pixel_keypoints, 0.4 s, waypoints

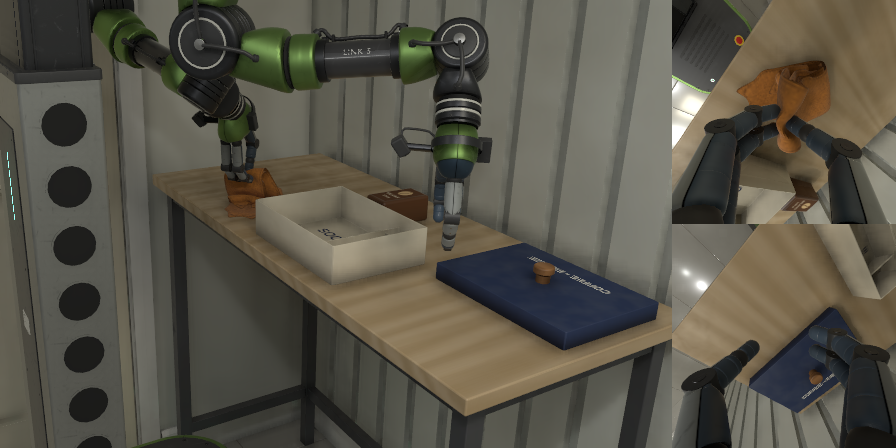R 155 2 1073, -2 87 50, 10 -49 86, 55, tips 0 -36 146, 12 35 146, -12 36 146. L -174 -100 1489, 9 79 61, 35 -60 72, 4, tips 0 10 143, 12 -12 145, -12 -11 145. Base. Camera 497, 3 -94 -34

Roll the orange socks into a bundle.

R618383500610520502609482498i500500500m500500500 L393370488409442491405451494t500498499i500501499m500502499 B500500500
